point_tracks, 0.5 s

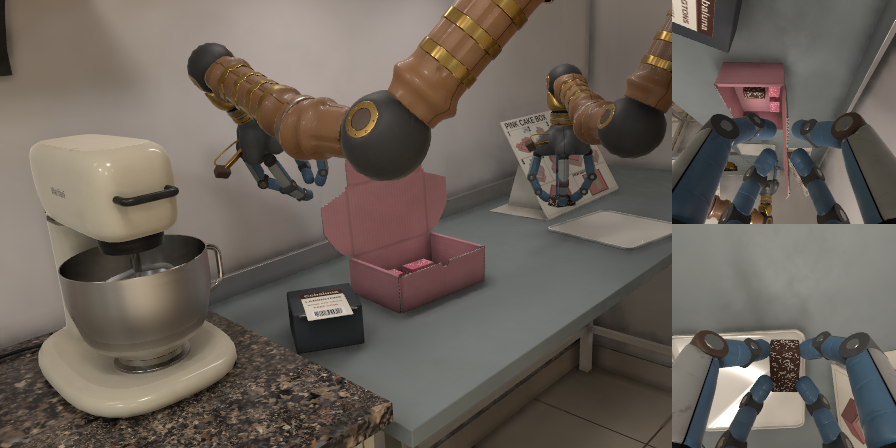R 569 -72 1515, 8 95 29, 28 -30 91, 47, tips 0 -34 178, 35 2 178, 1 33 177, -31 -1 178. L -57 -77 1158, 53 65 54, -85 40 35, 32, tips 0 26 179, 25 0 179, 0 -26 179, -25 0 179. Base. Camera 1351, -8 -96 -27
0: (561.6, 147.2, 1.481)
1: (561.2, 197.8, 1.484)
2: (559.7, 191.0, 1.546)
3: (0.000, -0.034, 0.178)
4: (0.035, 0.002, 0.178)
5: (0.001, 0.033, 0.177)
6: (-0.031, -0.001, 0.178)
10: (268.6, 137.7, 1.094)
11: (294.3, 188.8, 1.167)
12: (316.6, 177.4, 1.149)
13: (0.000, 0.026, 0.179)
14: (0.025, 0.000, 0.179)
15: (0.000, -0.026, 0.179)
16: (-0.025, 0.000, 0.179)
base: (0.000, 0.000, 0.000)

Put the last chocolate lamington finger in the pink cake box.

0: (543.9, 145.2, 1.426)
1: (548.1, 197.3, 1.429)
2: (538.9, 191.3, 1.490)
3: (0.000, -0.031, 0.177)
4: (0.030, -0.001, 0.176)
5: (0.000, 0.031, 0.177)
6: (-0.029, 0.000, 0.177)
10: (268.5, 137.7, 1.093)
11: (294.2, 188.8, 1.167)
12: (316.4, 177.5, 1.149)
14: (0.026, 0.000, 0.179)
15: (0.000, -0.025, 0.179)
16: (-0.026, 0.000, 0.179)
